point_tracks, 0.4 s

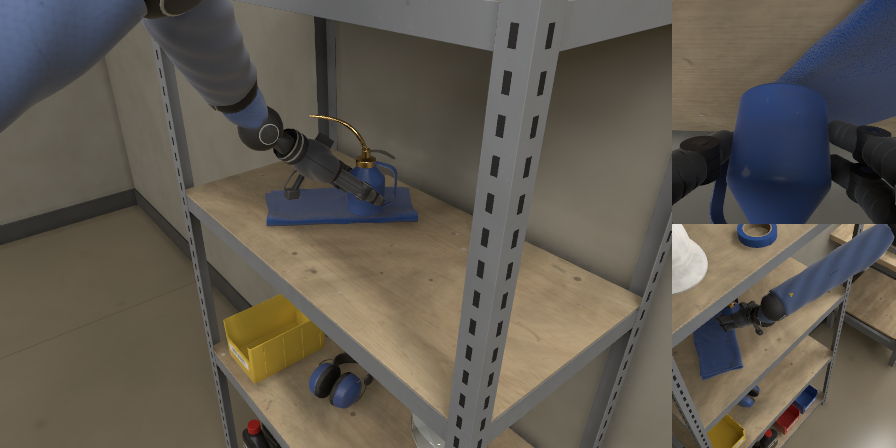R 50 -71 1070, 67 35 65, -52 -41 75, 70, tips 0 -50 177, 15 43 178, -15 43 178. Camera 557, -2 -87 -50
0: (318.4, 162.7, 0.991)
1: (372.4, 196.0, 1.036)
2: (347.8, 179.9, 1.103)
3: (0.000, -0.050, 0.177)
4: (0.015, 0.043, 0.178)
5: (-0.015, 0.043, 0.178)

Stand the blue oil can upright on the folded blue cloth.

0: (312.4, 154.0, 1.040)
1: (358.4, 180.3, 1.111)
2: (333.1, 169.9, 1.157)
3: (0.000, -0.032, 0.174)
4: (0.015, 0.029, 0.176)
5: (-0.015, 0.028, 0.176)
